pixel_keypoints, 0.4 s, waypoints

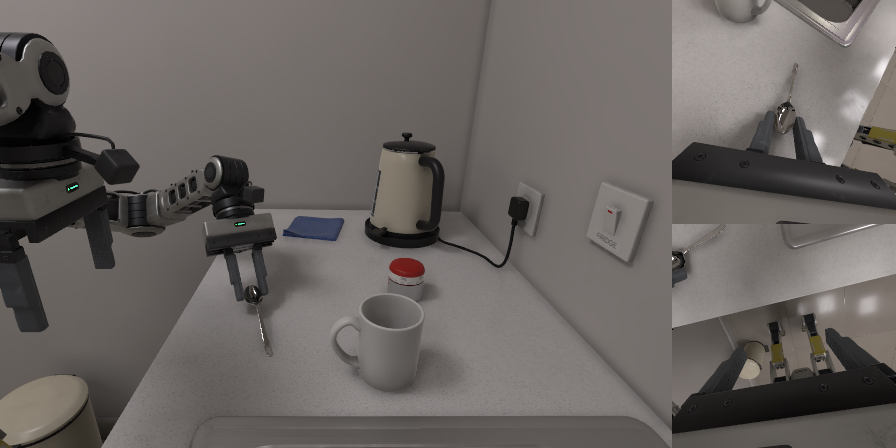R -278 64 404, -2 93 37, 2 37 -93, 110. L -136 107 617, 27 93 -25, -90 14 -42, 27. Camera 1275, 2 -93 -37

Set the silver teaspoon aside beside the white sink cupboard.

R208423500 L400508516403613521426606514
